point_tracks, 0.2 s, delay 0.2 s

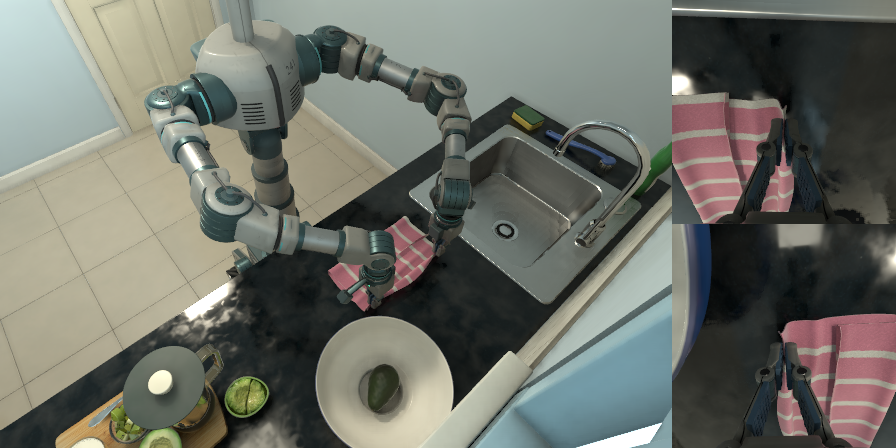R 97 193 1004, 3 63 77, -62 -59 51, 2. L 284 69 1097, 3 63 78, 63 59 -51, 2. Base. Camera 1862, 1 -60 -80
0: (375.5, 274.2, 0.911)
1: (376.2, 302.7, 0.998)
2: (370.3, 296.6, 1.010)
10: (445.9, 220.3, 1.004)
11: (440.9, 250.5, 1.092)
12: (434.9, 245.5, 1.103)
base: (0.000, 0.000, 0.000)

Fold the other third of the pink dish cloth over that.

0: (351.6, 240.4, 0.926)
1: (362.2, 277.7, 0.992)
2: (356.8, 273.5, 1.007)
10: (422.2, 190.3, 1.019)
11: (427.2, 227.3, 1.087)
12: (421.8, 224.2, 1.101)
